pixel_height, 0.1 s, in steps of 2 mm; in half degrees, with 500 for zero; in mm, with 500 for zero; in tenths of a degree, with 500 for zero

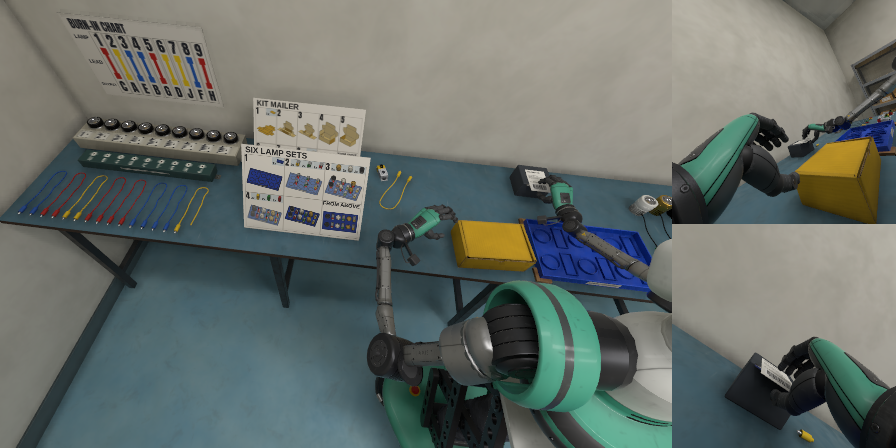R 840 865 804, 3 63 78, 2 -78 63, 31, tips 15 24 124, 21 70 125, 4 70 125, -13 71 122, -28 72 109. L 393 795 558, 82 53 21, -42 80 -43, 49, tips 15 -14 124, 21 -78 125, 4 -79 125, -12 -79 122, -28 -81 109. Base. Camera 1746, 4 82 58, 100 -5 0

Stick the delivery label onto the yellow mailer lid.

R540187441500500500491t500505500i500495500m500496500r500494500l500495500 L446226476t500500500i500500500m500500500r500500500l500500500
